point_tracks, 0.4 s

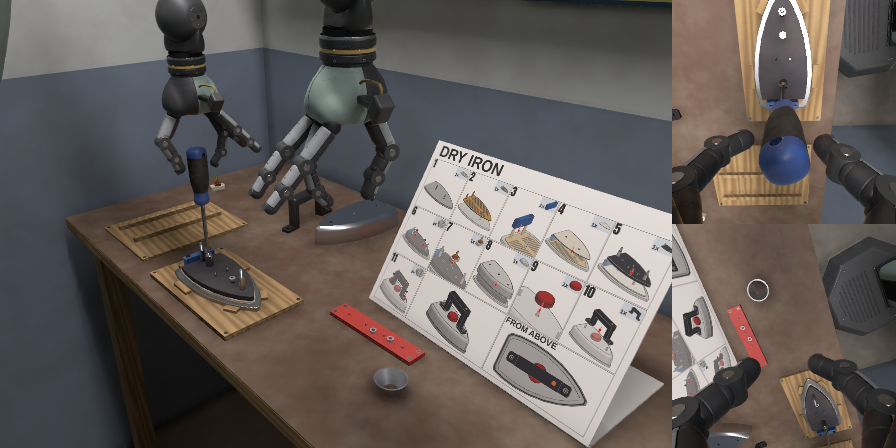R 13 -39 657, 1 90 43, -90 19 -39, 36, tips 0 -28 145, 23 102 130, 0 26 146, -23 102 129. L -237 -108 962, 0 91 42, -80 25 -54, 45, tips 0 32 145, 23 -103 129, 0 -31 147, -23 -101 130. Base. Camera 550, -1 -90 -43
0: (346.6, 86.3, 0.605)
1: (367.5, 185.9, 0.668)
2: (324.7, 194.1, 0.646)
3: (0.000, -0.028, 0.145)
4: (0.023, 0.102, 0.130)
5: (0.000, 0.026, 0.146)
6: (-0.023, 0.102, 0.129)
10: (188.6, 89.4, 0.911)
11: (178.1, 163.8, 0.945)
12: (214.0, 156.4, 0.980)
13: (0.000, 0.032, 0.145)
14: (0.023, -0.103, 0.129)
15: (0.000, -0.031, 0.147)
16: (-0.023, -0.101, 0.130)
base: (0.000, 0.000, 0.000)

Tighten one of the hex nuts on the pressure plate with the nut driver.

0: (346.6, 86.3, 0.605)
1: (367.9, 185.9, 0.668)
2: (324.6, 194.2, 0.646)
4: (0.023, 0.102, 0.129)
6: (-0.023, 0.103, 0.129)
10: (188.6, 89.3, 0.911)
11: (186.6, 162.0, 0.953)
12: (205.9, 158.1, 0.972)
13: (0.000, 0.018, 0.145)
14: (0.023, -0.102, 0.130)
15: (0.000, -0.016, 0.147)
16: (-0.023, -0.102, 0.130)
